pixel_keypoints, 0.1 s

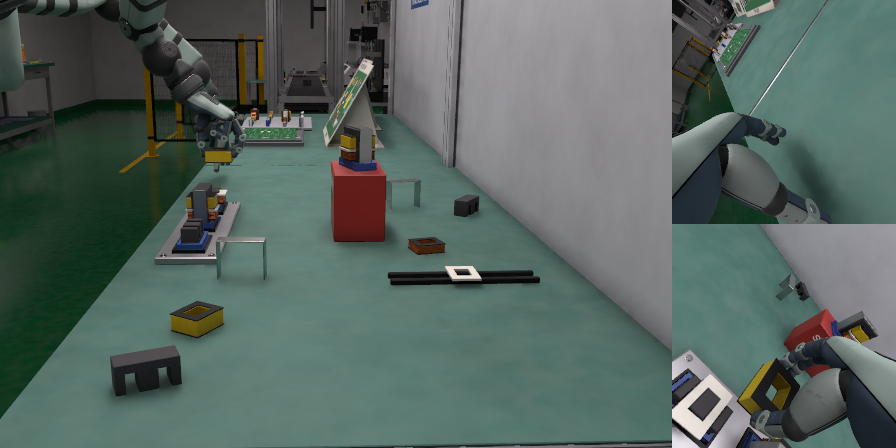R -224 -140 1322, -1 97 25, 100 0 4, 44, tips 13 11 104, 20 68 105, 5 68 105, -8 36 47. L -287 -148 1718, -1 97 26, -6 26 -96, 81, tips 12 9 104, 20 -88 105, 5 -88 105, -9 -34 55. Base. Camera 342, 1 -97 -26

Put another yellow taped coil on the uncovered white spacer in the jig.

R373315523364406523389406523t501523495i499488498m500488497r500500500 L383338500380416500389405500t500500500i500500500m500500501r500500499 B500500500
